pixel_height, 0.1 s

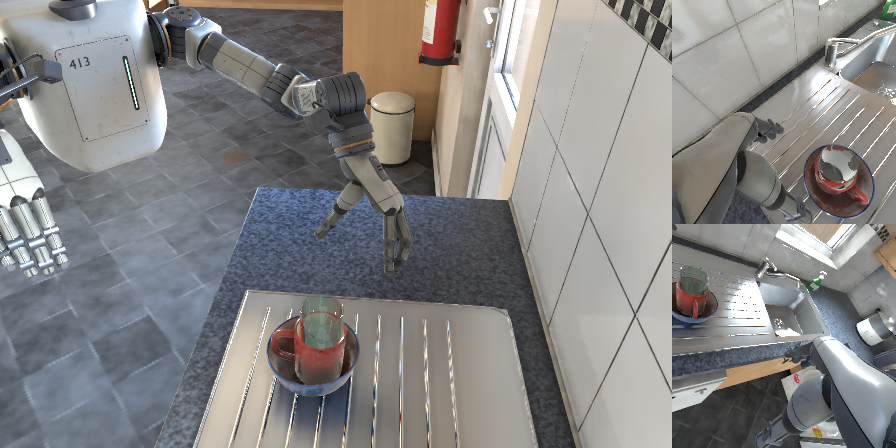R -370 416 521, 0 100 0, 63 0 -77, 96, tips 15 -12 123, 21 106 124, 4 106 125, -13 107 122, -28 104 102. L 28 501 599, -32 91 -28, -87 -16 47, 96, tips 15 12 123, 21 -106 124, 4 -106 125, -13 -107 122, -28 -104 102. Camera 706, 0 60 80, 100 0 0

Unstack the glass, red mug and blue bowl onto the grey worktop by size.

R040237290500500500500 L339255218502503490500
